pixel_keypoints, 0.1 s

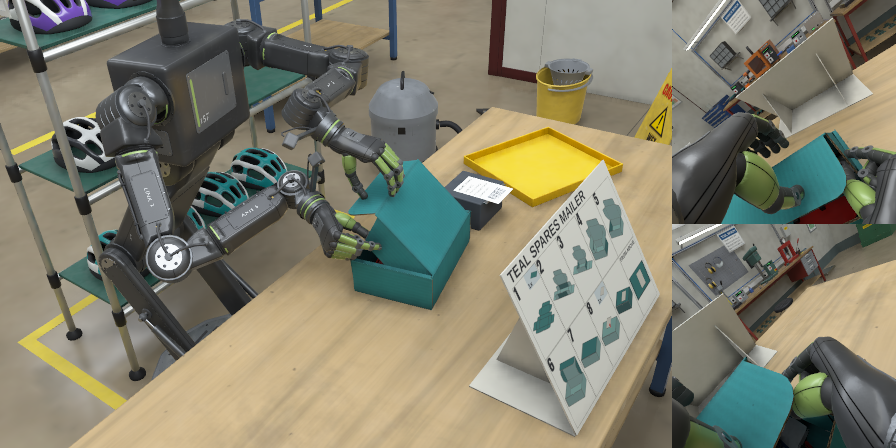R 78 40 1362, 94 34 -1, -21 55 -81, 0, tips 15 40 124, 17 53 125, 7 45 62, -10 42 56, -22 41 51. L 83 -66 1376, 36 85 38, -82 10 56, 52, tips 15 -14 124, 21 -80 125, 4 -81 125, -13 -82 122, -27 -84 109. Base. Camera 1768, -7 -83 -55

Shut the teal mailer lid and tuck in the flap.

R482498500539524500537533500t500514495i502484493m500500500r500500500l501499501 L519372502524456503557448500t500502500i500500500m500500500r500500500l500500500 B500500500
